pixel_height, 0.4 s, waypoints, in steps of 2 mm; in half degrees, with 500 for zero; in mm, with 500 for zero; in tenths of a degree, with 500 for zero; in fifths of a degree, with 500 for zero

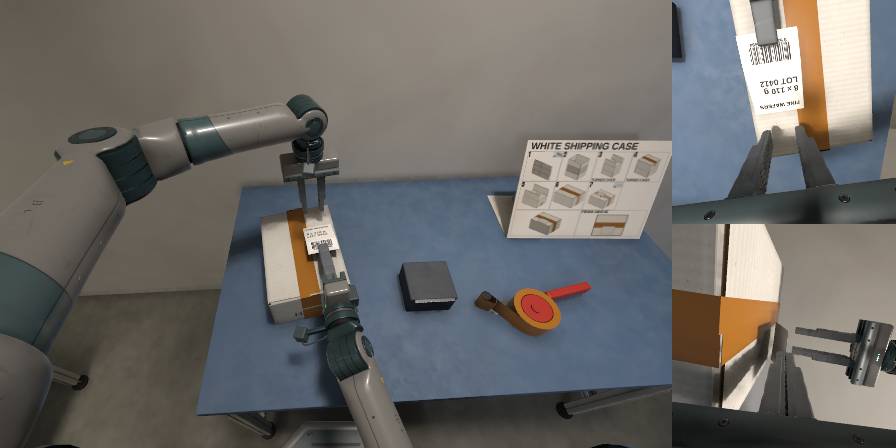R -30 599 415, -22 10 97, -2 -99 10, 0. L -61 581 542, 0 100 0, -97 0 -22, 32. Base. Head 0 50. Camera 1544, 0 77 64, 100 0 0

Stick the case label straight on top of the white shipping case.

R322255463500500500499 L316223469500500500500 B500500500
